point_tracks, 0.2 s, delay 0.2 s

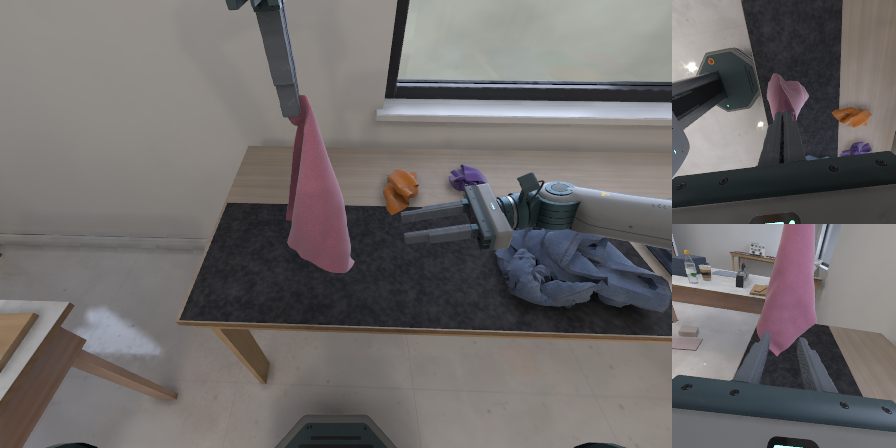R 146 6 559, -96 15 22, 3 -76 65, 44. L -61 -161 377, 9 66 75, 3 -75 66, 2. Base. Head 0 49. Camera 640, 0 -66 -75
0: (472.0, 216.7, 0.533)
1: (410.2, 238.7, 0.538)
2: (405.7, 214.4, 0.580)
10: (265.8, -10.2, 0.287)
11: (291.2, 100.1, 0.384)
12: (289.0, 107.7, 0.370)
base: (0.000, 0.000, 0.000)
head: (0.000, 0.851)

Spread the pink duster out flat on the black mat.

0: (472.0, 216.7, 0.533)
1: (410.2, 238.7, 0.538)
2: (405.7, 214.3, 0.580)
10: (265.8, -10.2, 0.287)
11: (291.0, 100.4, 0.383)
12: (289.0, 107.4, 0.370)
